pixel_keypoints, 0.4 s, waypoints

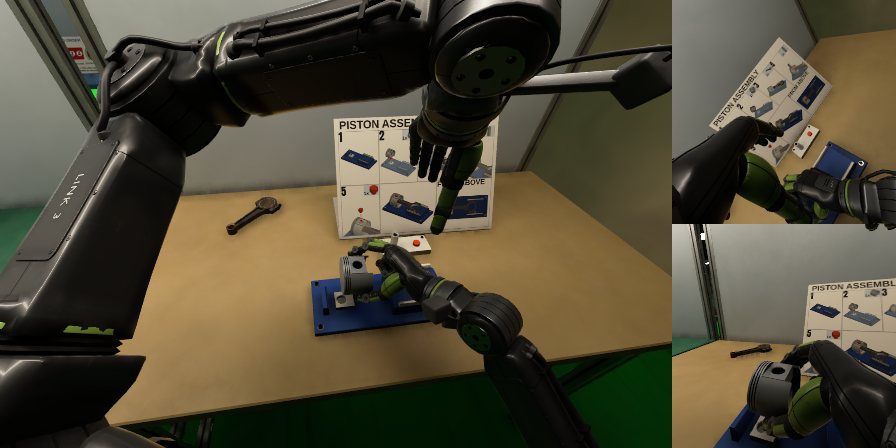R 44 96 507, -74 31 59, -7 -92 39, 66, tips 15 7 124, 23 88 125, 5 87 125, -10 43 56, -22 42 51. L 140 -36 360, 0 75 66, -32 62 -71, 96, tips 15 12 123, 21 -106 124, 4 -106 125, -13 -107 122, -28 -104 102. Base. Head 18 41. Camera 499, 0 -75 -66

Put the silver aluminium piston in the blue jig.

R567558515515610519510556509t502521498i499488500m501491499r500500500l500500500 L631320499600499499603427499 B500500500 E499500
